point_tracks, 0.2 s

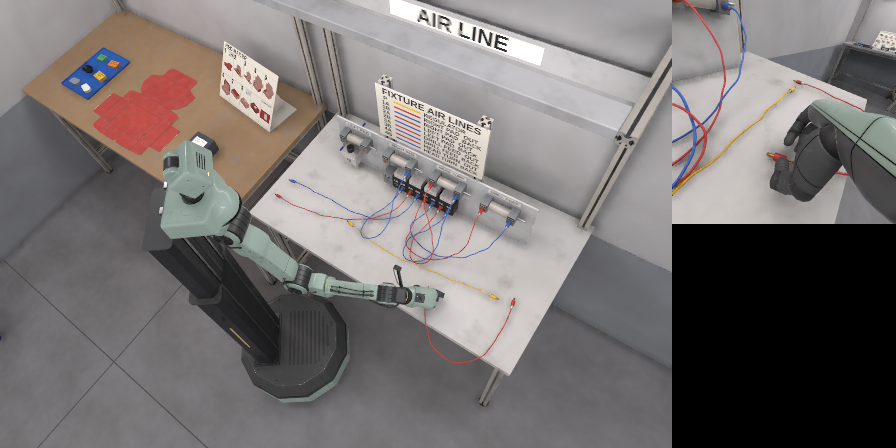R 364 270 2007, 26 7 96, 95 18 -27, 12, tips 22 34 129, 23 78 131, 8 52 89, -13 49 80. Base. Camera 1925, -15 -49 -86
0: (424.1, 293.1, 1.892)
1: (422.9, 290.3, 2.011)
2: (430.9, 292.1, 2.003)
3: (0.022, 0.034, 0.129)
4: (0.023, 0.078, 0.131)
5: (0.008, 0.052, 0.089)
6: (-0.013, 0.049, 0.080)
base: (0.000, 0.000, 0.000)

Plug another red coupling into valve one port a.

0: (424.2, 293.4, 1.897)
1: (422.9, 290.7, 2.017)
2: (430.9, 292.4, 2.008)
3: (0.022, 0.033, 0.129)
4: (0.023, 0.079, 0.131)
6: (-0.013, 0.049, 0.079)
